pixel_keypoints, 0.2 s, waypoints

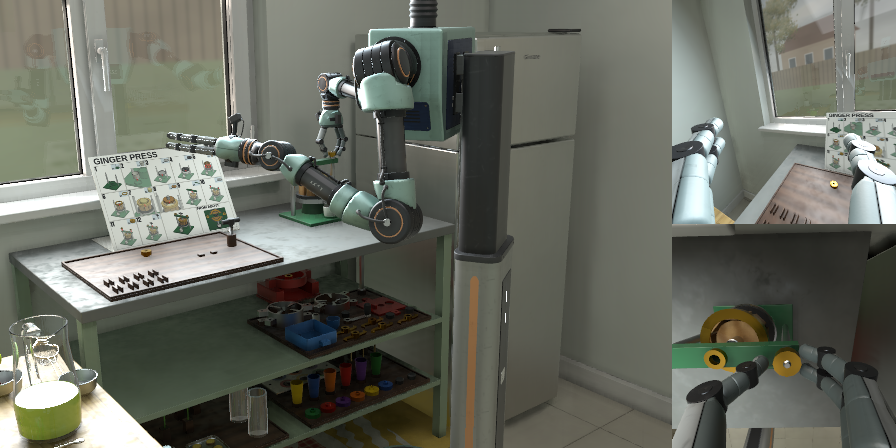R -16 -248 2625, 1 97 26, 77 -17 61, 33, tips 0 -25 146, 12 24 147, -12 24 147. L -346 -196 1821, -91 -18 38, 39 -7 92, 126, tips 0 75 145, 12 -74 147, -12 -74 147. Base. Camera 650, -1 -97 -26

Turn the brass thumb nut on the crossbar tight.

R494339500496394494494389505t500500500i500499500m500500500 L398387500372378500338375500i500500500m500500500 B500500499
